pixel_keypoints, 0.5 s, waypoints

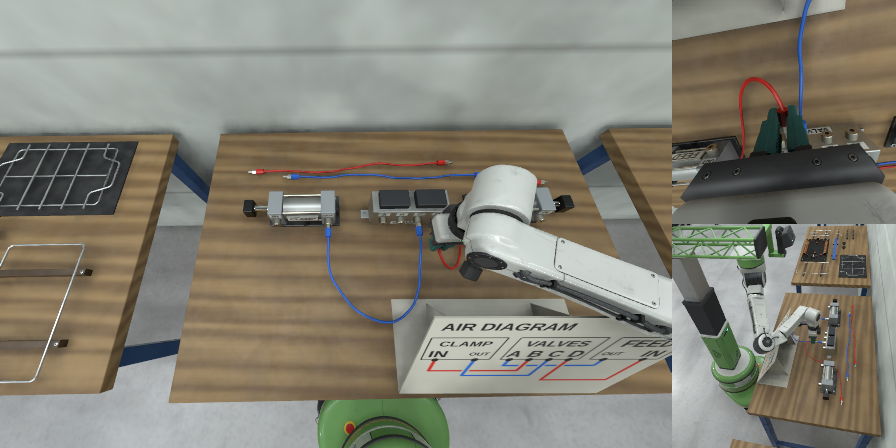R 234 45 552, 0 36 93, -100 4 -1, 14. Base. Head 0 69. Camera 1477, 0 -36 -93

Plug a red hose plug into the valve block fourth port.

R625506520605532516597532516 B500500500
